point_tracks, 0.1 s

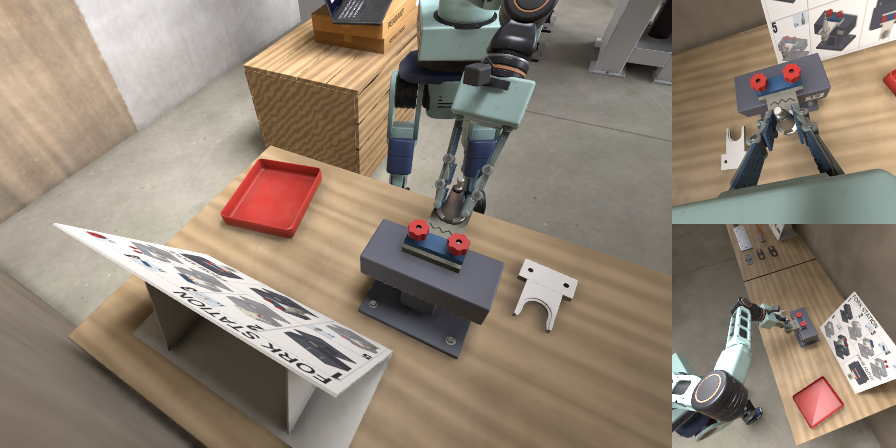R 188 -39 547, -26 93 27, -86 -35 37, 29. Camera 579, -7 -65 -76
0: (482.6, 121.5, 0.515)
1: (469.9, 203.3, 0.538)
2: (439.1, 193.4, 0.556)

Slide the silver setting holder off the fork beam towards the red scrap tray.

0: (486.3, 113.8, 0.527)
1: (470.9, 193.3, 0.551)
2: (446.3, 185.7, 0.566)
